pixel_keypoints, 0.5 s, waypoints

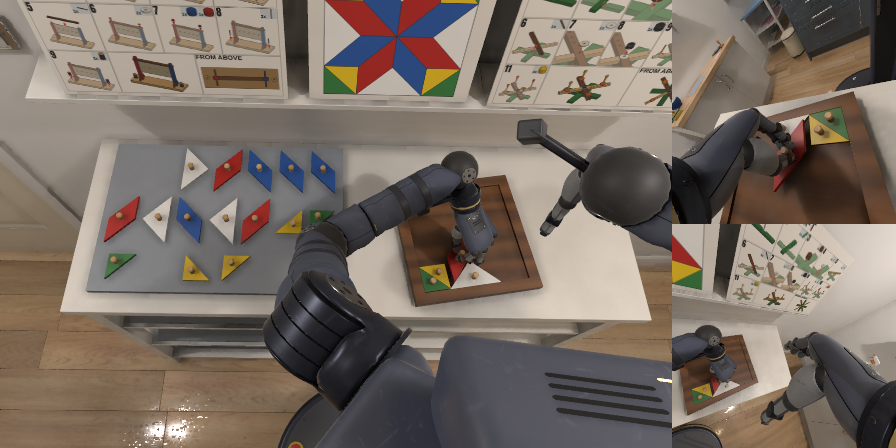R 322 -35 676, -3 41 91, 65 -69 33, 96, tips 15 -12 123, 21 106 124, 4 106 125, -13 107 122, -28 104 102. L 277 63 1088, -3 41 91, -54 -77 33, 5, tips 16 -37 124, 24 -54 125, 7 -60 125, -10 -40 63, -21 -40 56. Base. Camera 1057, 3 -41 -91

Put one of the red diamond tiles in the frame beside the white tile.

R778390501 L635511509617538507622547509t500497499m500503499r500500500l500500500
